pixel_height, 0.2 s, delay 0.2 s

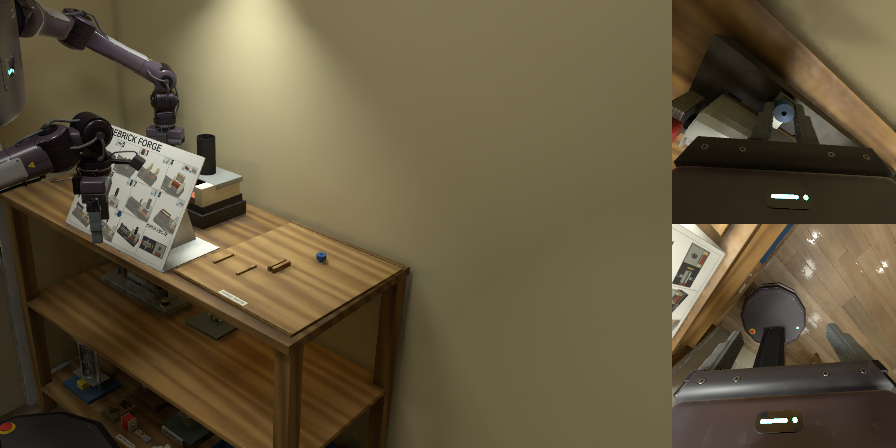R -469 588 1232, 0 100 0, 21 0 -98, 110. L -508 699 1953, 0 100 0, 100 0 -8, 25. Base. Camera 776, 2 41 91, 100 -6 0

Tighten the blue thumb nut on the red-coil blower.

R100224188500500500500 L166163077500589500475 B500500500
